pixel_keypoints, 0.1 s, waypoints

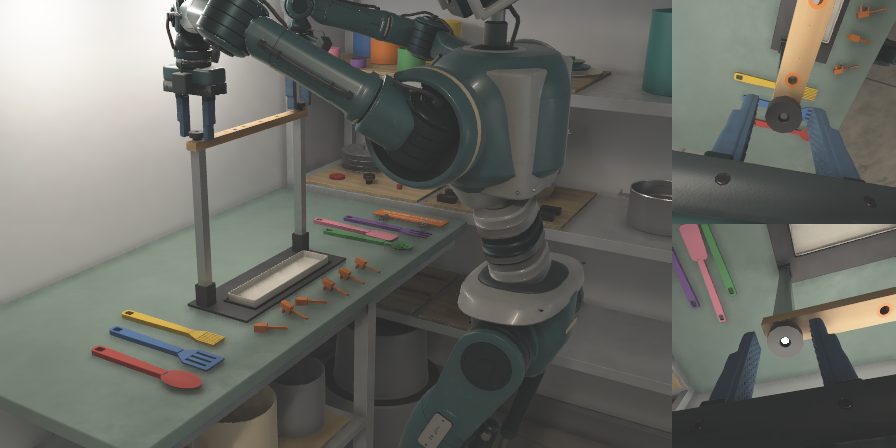R -81 -271 1757, 1 94 33, -53 29 -80, 44. L -259 -172 1480, -1 94 34, 87 18 -46, 44. Base. Camera 694, 0 -94 -33

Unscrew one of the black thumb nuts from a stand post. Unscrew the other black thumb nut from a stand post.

R461234500477316487448317513 L358264500361366489362355510 B500500500
